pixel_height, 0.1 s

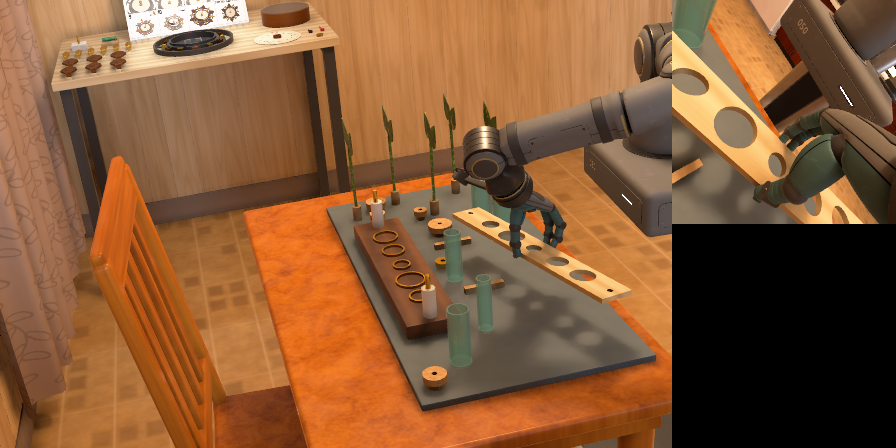R 242 741 1386, -4 100 -3, 88 5 47, 52, tips 12 7 105, 18 71 105, 3 71 105. Base. Camera 845, -5 43 90, 99 11 0

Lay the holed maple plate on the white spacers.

R528230129504498494485t503535492i499476495m500487498 B500500500
